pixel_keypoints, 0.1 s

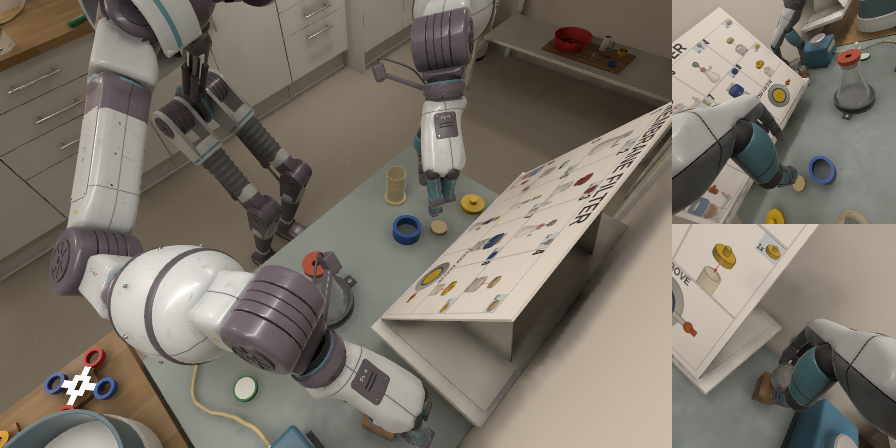R 68 252 518, 9 58 81, 85 37 -37, 41, tips 22 26 153, 30 87 154, 6 88 154. L 173 -58 682, 9 58 81, -9 -81 58, 33, tips 21 -21 153, 22 -95 155, 9 -54 93. Camera 1525, -9 -59 -80

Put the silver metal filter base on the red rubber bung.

R548733487531750485561778495t501517497i500490498m500494498 L601379500589434502596471498t500500500i500500500m500500500
